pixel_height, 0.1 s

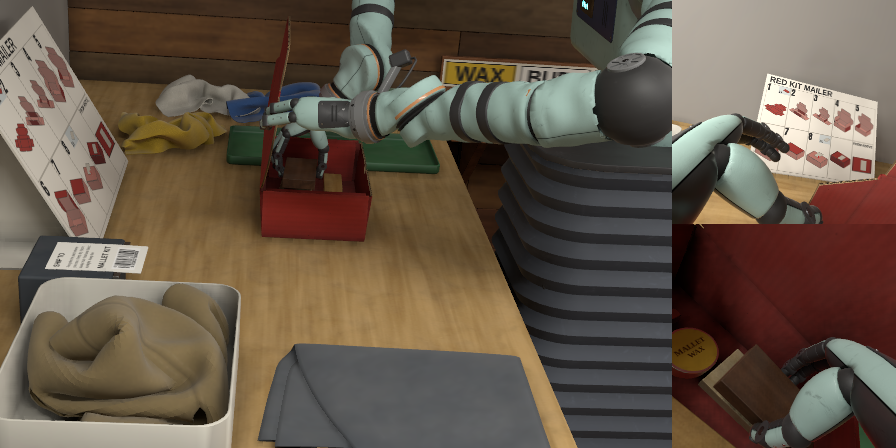R -16 599 1580, 1 100 1, -100 1 1, 47, tips 13 9 105, 18 68 105, 3 69 105. L -25 428 1316, -38 46 80, 92 12 37, 59, tips 13 -3 105, 18 -74 105, 3 -75 105. Base. Camera 645, 3 40 92, 100 -7 0

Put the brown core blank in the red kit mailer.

R299173040500500500486t501517498i500490499m500493499 L293119218500500500501t500500500m500500500
